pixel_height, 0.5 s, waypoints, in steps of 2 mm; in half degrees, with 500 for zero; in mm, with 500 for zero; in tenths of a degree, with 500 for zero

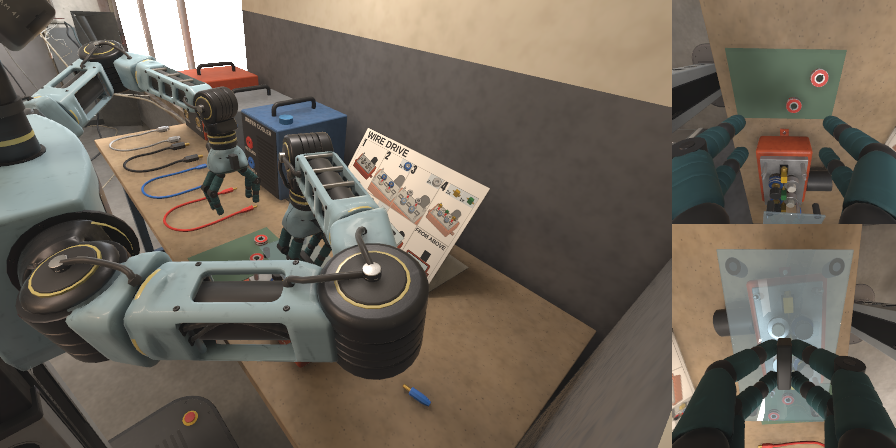R -31 452 504, 0 100 1, -82 1 -58, 7, tips 19 -11 130, 19 12 130, -19 12 130, -19 -12 131. L -217 455 706, 9 99 -11, 76 0 65, 74, tips 18 45 131, 19 -45 131, -19 -46 131, -19 45 131. Base. Camera 1456, 3 58 81, 100 -6 0

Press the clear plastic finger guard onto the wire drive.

R294263491500490500493t500526485i500459467m500465477r500532481 L234200500t500500500i500500500m500500500r500500500 B500500500
